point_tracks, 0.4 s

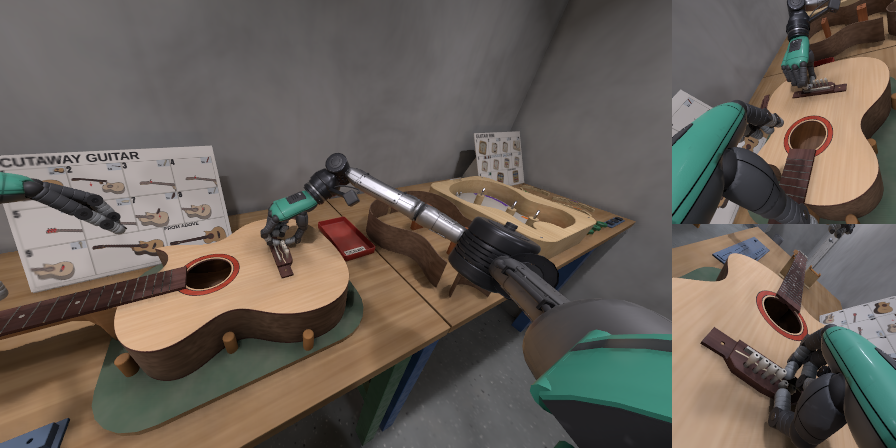R -128 51 525, -28 86 42, -85 -2 -53, 3, tips 17 34 106, 18 61 108, 6 43 74, -10 41 66, -21 39 59. L -339 37 277, 21 78 58, -51 60 -62, 96, tips 15 12 123, 21 -106 124, 4 -106 125, -13 -107 122, -28 -104 102. Base. Camera 1303, 6 -84 -54
0: (290.7, 198.1, 0.475)
1: (285.2, 244.6, 0.531)
2: (275.5, 244.9, 0.519)
3: (0.017, 0.034, 0.106)
4: (0.018, 0.061, 0.108)
5: (0.006, 0.043, 0.074)
6: (-0.010, 0.041, 0.066)
7: (-0.021, 0.039, 0.059)
10: (-59.7, 161.5, 0.207)
11: (-7.9, 290.1, 0.241)
12: (113.2, 225.0, 0.313)
13: (0.015, 0.012, 0.123)
14: (0.021, -0.106, 0.124)
15: (0.004, -0.106, 0.125)
16: (-0.013, -0.107, 0.122)
17: (-0.028, -0.104, 0.102)
base: (0.000, 0.000, 0.000)

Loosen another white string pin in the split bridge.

0: (290.6, 200.3, 0.478)
1: (285.4, 246.3, 0.534)
2: (275.5, 246.7, 0.521)
3: (0.018, 0.033, 0.106)
4: (0.018, 0.060, 0.108)
7: (-0.021, 0.040, 0.059)
10: (-59.5, 161.6, 0.207)
11: (-7.8, 290.1, 0.241)
12: (113.3, 225.0, 0.313)
